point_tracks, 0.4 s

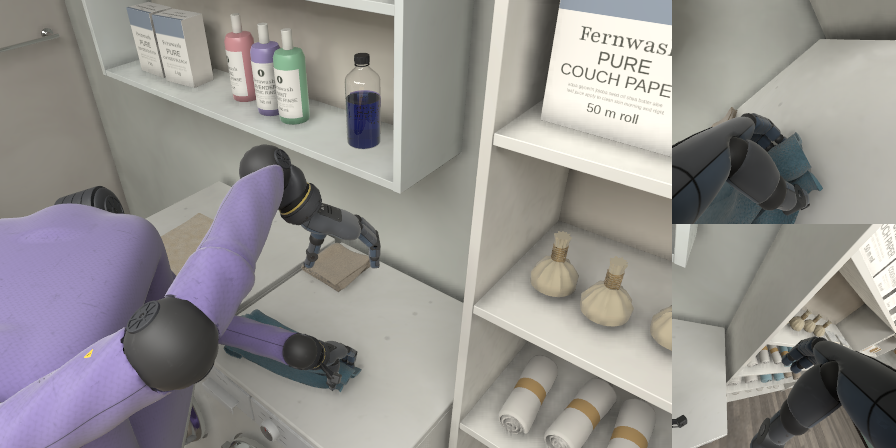R 9 55 890, 5 82 57, 100 -7 1, 83, tips 17 -11 104, 26 92 107, 7 92 107. L 9 352 1325, 10 79 60, -53 55 -65, 50, tips 17 -7 107, 26 -73 106, 7 -73 106. Camera 1062, -5 -82 -57
0: (336.9, 193.0, 0.822)
1: (308.1, 260.1, 0.890)
2: (373.1, 255.7, 0.891)
3: (0.017, -0.011, 0.104)
4: (0.026, 0.092, 0.107)
5: (0.007, 0.092, 0.107)
10: (333.9, 338.7, 1.253)
11: (331.0, 384.0, 1.303)
12: (346.6, 362.4, 1.348)
13: (0.017, -0.007, 0.107)
14: (0.026, -0.073, 0.106)
15: (0.007, -0.073, 0.106)

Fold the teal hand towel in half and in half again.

0: (337.0, 192.9, 0.822)
1: (308.2, 260.0, 0.890)
2: (373.2, 255.6, 0.891)
10: (332.6, 331.9, 1.240)
11: (329.3, 378.3, 1.289)
12: (345.6, 356.0, 1.335)
13: (0.017, -0.003, 0.106)
14: (0.026, -0.071, 0.106)
15: (0.007, -0.072, 0.106)
